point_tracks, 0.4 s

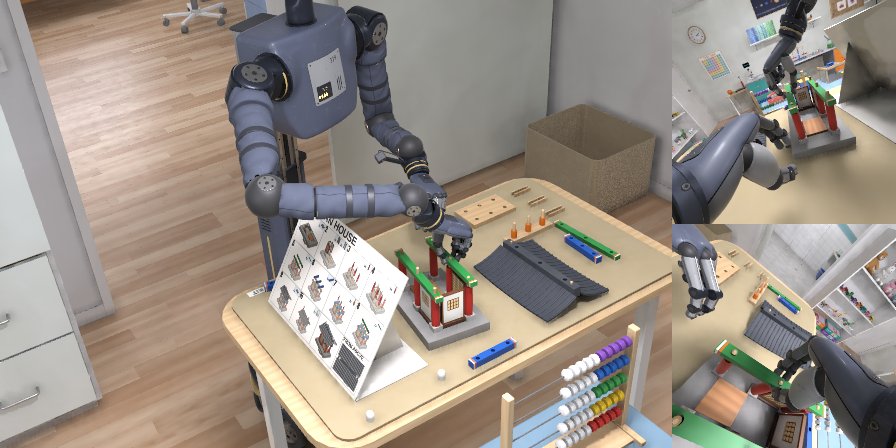R 272 75 1870, 10 84 53, 91 -29 29, 13, tips 14 26 125, 23 54 125, 5 54 125, -10 43 56, -22 42 51. L 223 4 2048, -4 99 10, -47 -11 88, 31, tips 15 -23 124, 23 -69 125, 6 -70 125, -10 -40 66, -21 -39 59. Base. Camera 1263, -9 -83 -55
0: (449.9, 211.4, 1.806)
1: (445.1, 257.1, 1.865)
2: (457.3, 252.8, 1.875)
3: (0.014, 0.026, 0.125)
4: (0.023, 0.054, 0.125)
5: (0.005, 0.054, 0.125)
6: (-0.010, 0.043, 0.056)
7: (-0.022, 0.042, 0.051)
10: (424.5, 177.8, 2.036)
11: (416.3, 223.5, 2.071)
12: (427.6, 225.8, 2.026)
13: (0.015, -0.023, 0.124)
14: (0.023, -0.069, 0.125)
15: (0.006, -0.070, 0.125)
16: (-0.010, -0.040, 0.066)
17: (-0.021, -0.039, 0.059)
base: (0.000, 0.000, 0.000)

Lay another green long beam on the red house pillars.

0: (450.1, 215.4, 1.812)
1: (447.7, 260.0, 1.873)
2: (455.1, 257.4, 1.878)
3: (0.013, 0.044, 0.120)
4: (0.022, 0.048, 0.123)
5: (0.005, 0.044, 0.120)
6: (-0.010, 0.043, 0.055)
7: (-0.022, 0.042, 0.050)
10: (424.5, 177.8, 2.036)
11: (416.3, 223.5, 2.071)
12: (427.5, 225.8, 2.026)
17: (-0.021, -0.039, 0.060)
base: (0.000, 0.000, 0.001)
